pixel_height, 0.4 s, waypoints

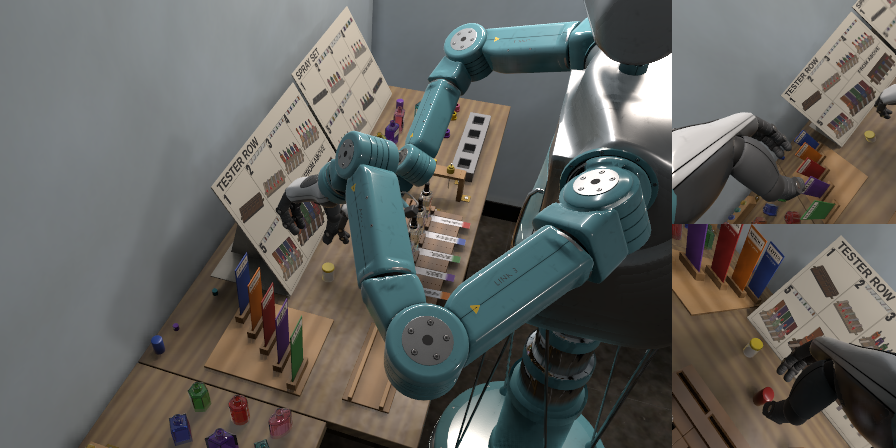R 47 964 1019, 0 100 0, -99 0 11, 42, tips 15 18 125, 23 76 125, 6 75 125. L -43 712 769, 0 100 0, 86 0 -51, 42, tips 15 -18 124, 24 -75 126, 6 -75 125. Base. Camera 1030, 0 67 74, 100 0 0

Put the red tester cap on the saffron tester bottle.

R358240056500499500501t500499500i500500500m500500500 L311230318500500500501t500500500i500500500m500500500
